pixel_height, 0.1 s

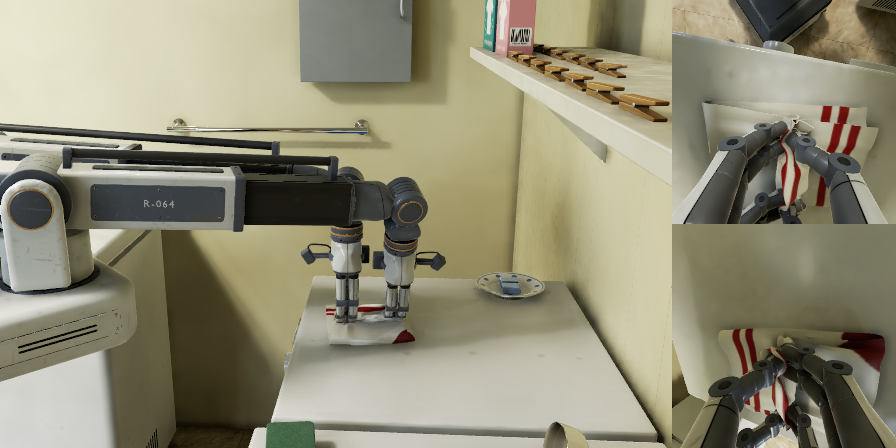R 105 543 1266, -4 94 33, 4 34 -94, 0, tips 0 -8 146, 12 5 146, -12 4 147. L 16 550 1262, -1 100 0, -4 0 100, 0, tips 0 10 146, 12 -4 147, -12 -4 147. Camera 575, 0 28 96, 100 1 0

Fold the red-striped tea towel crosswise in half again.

R392307032t500509496i500493498m500494497 L345313024500500500500t500497497i500501498m500500498
